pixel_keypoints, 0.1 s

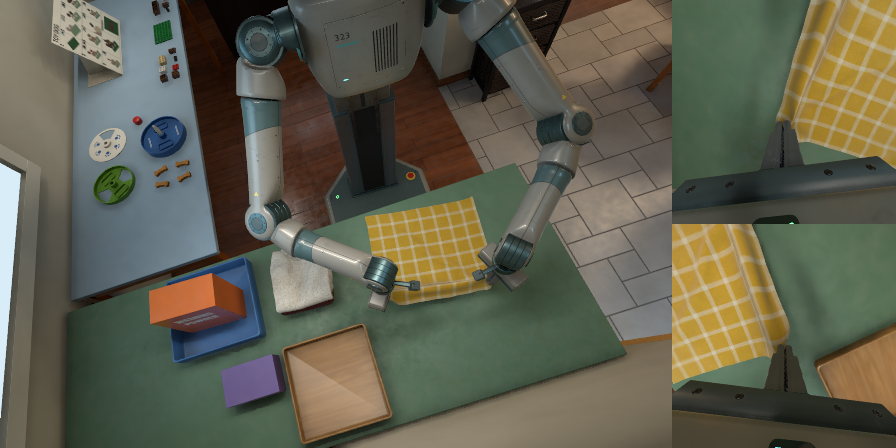R 153 227 1140, 17 40 90, -33 88 -33, 2. L 472 169 1123, 17 39 90, -55 -72 42, 2. Base. Camera 1244, -16 -37 -91

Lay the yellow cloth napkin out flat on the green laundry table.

R544575493547590491546595493 L661546493650560494656573490 B500500500
